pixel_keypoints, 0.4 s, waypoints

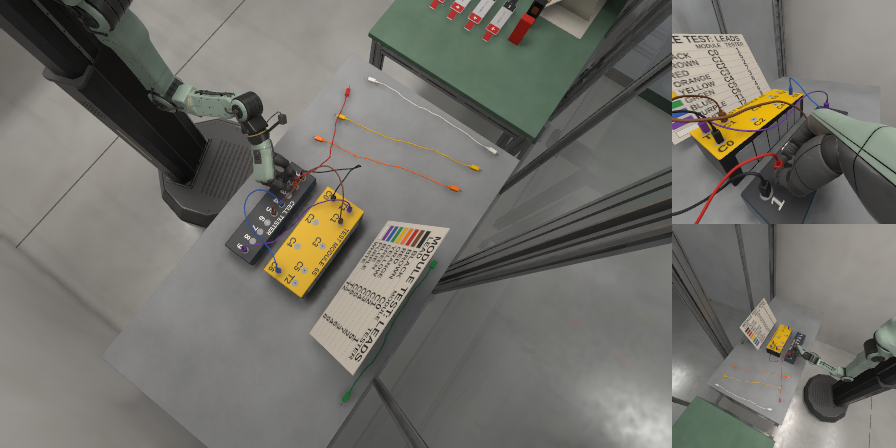R -135 -127 1261, 59 36 72, -31 93 -22, 0, tips 19 43 148, 22 69 151, 8 55 75, -14 52 67. Base. Camera 1289, 0 -22 -98

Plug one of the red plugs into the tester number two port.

R430412511458434512456443512t505536484i507464482m500500500r500501500 B499500500
